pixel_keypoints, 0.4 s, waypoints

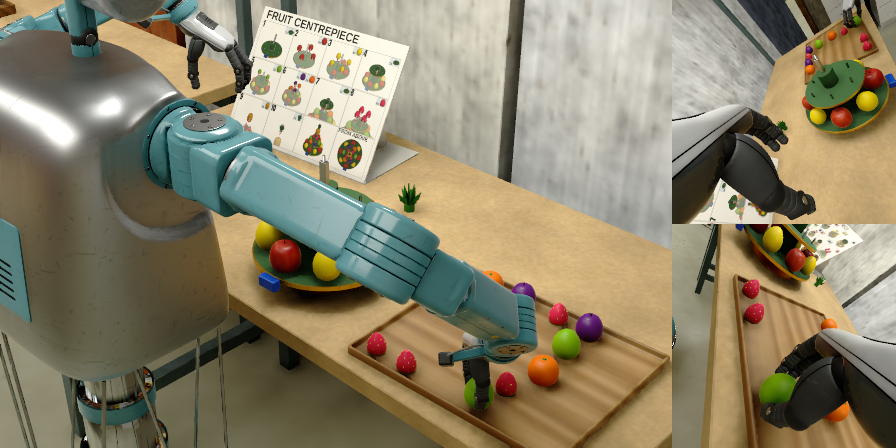R 209 247 1535, 2 86 51, -7 -51 86, 37, tips 15 21 124, 21 72 126, 4 73 125. L -223 -264 1946, 2 86 51, -98 -8 18, 70, tips 15 -4 125, 21 -89 125, 4 -90 126. Base. Camera 1897, -2 -86 -51

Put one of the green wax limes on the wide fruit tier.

R639586487637700492632674484t501519496i499487497m500492497 L377199500360288500403292500t500500500i500500500m500500500 B500500500
